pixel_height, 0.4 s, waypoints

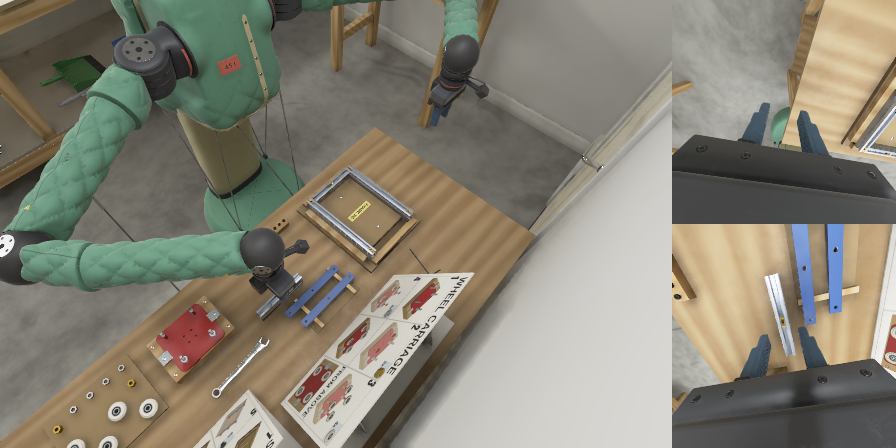R -130 886 324, 0 100 0, 74 -1 -67, 40. L 312 822 825, 0 100 0, -68 0 -73, 40. Base. Camera 974, 1 87 49, 100 -2 0

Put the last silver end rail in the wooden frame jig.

R276297034500500500500 L438116152 B500500500
